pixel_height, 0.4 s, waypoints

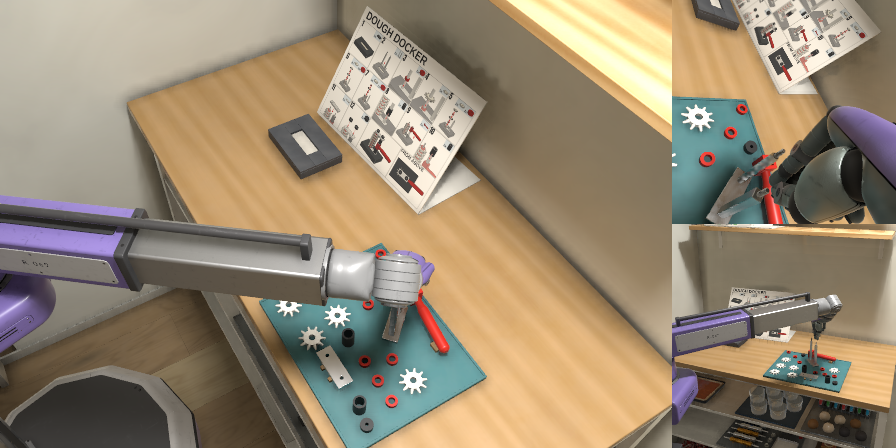R 111 1007 656, 0 100 0, 32 0 95, 0, tips 12 46 121, 19 51 120, 6 54 122, -8 29 72, -16 30 62. Base. Camera 1172, 0 78 63, 100 0 0

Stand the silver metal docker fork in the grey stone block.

R395292164500500500558t503446502i498547501m500483465r500501504l499502506
